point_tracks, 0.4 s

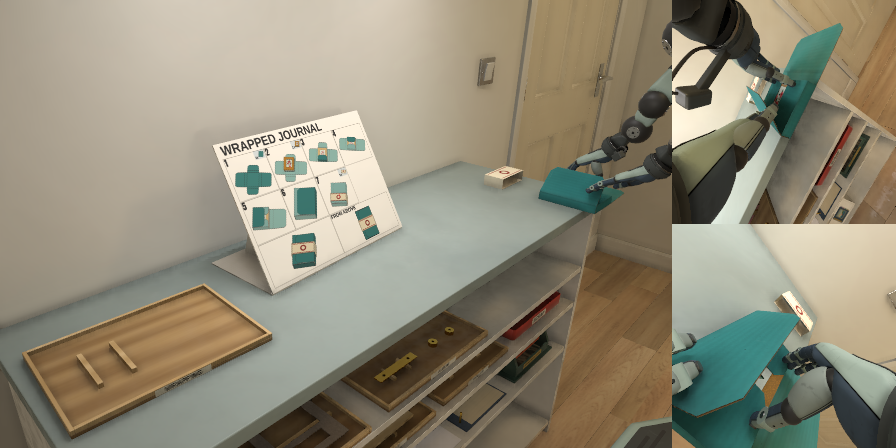R 683 -105 1489, -1 91 41, -70 -30 65, 75, tips 13 -2 104, 18 85 105, 4 85 105, -11 85 102. L 709 -42 1332, -14 94 32, 57 34 -75, 26, tips 47 -87 62, 22 -122 79, 4 -129 86, -15 -122 81. Base. Camera 1397, 0 -91 -40
0: (590.7, 143.0, 1.440)
1: (599.3, 189.6, 1.459)
2: (565.2, 180.9, 1.520)
3: (0.013, -0.002, 0.104)
4: (0.018, 0.085, 0.105)
5: (0.004, 0.085, 0.105)
6: (-0.011, 0.085, 0.102)
10: (636.9, 158.7, 1.294)
11: (630.5, 209.0, 1.315)
12: (612.7, 203.2, 1.349)
13: (0.047, -0.087, 0.062)
14: (0.022, -0.122, 0.079)
15: (0.004, -0.129, 0.086)
16: (-0.015, -0.122, 0.081)
base: (0.000, 0.000, 0.000)

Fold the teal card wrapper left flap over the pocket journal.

0: (590.3, 143.6, 1.441)
1: (599.0, 190.1, 1.460)
2: (565.2, 181.7, 1.521)
3: (0.013, -0.002, 0.105)
5: (0.003, 0.085, 0.106)
10: (639.0, 161.8, 1.312)
11: (630.5, 211.4, 1.327)
12: (613.1, 205.6, 1.361)
14: (0.024, -0.121, 0.080)
16: (-0.015, -0.121, 0.082)
